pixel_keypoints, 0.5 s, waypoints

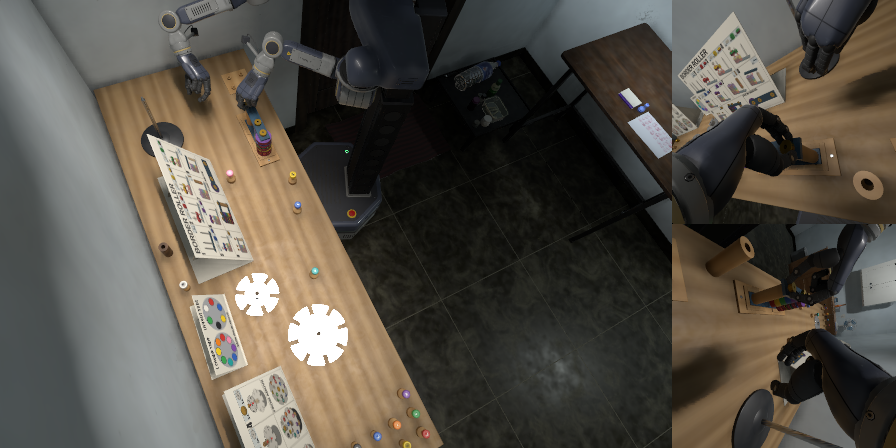R -495 -458 1457, -33 71 62, 89 46 -5, 32, tips 15 23 124, 24 70 125, 6 71 126, -10 40 66, -22 39 60. L -311 -434 1471, -12 34 93, 66 -67 34, 16, tips 19 -31 124, 24 -62 125, 6 -63 125, -9 -40 59, -21 -40 53. Base. Camera 1393, 13 -35 -93

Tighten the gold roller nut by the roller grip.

R364257500353300500367311500t500500500m500500500l500500500 L410284500414315499410320502t495491497i499505498m500505498r499498498l500499499 B500500500
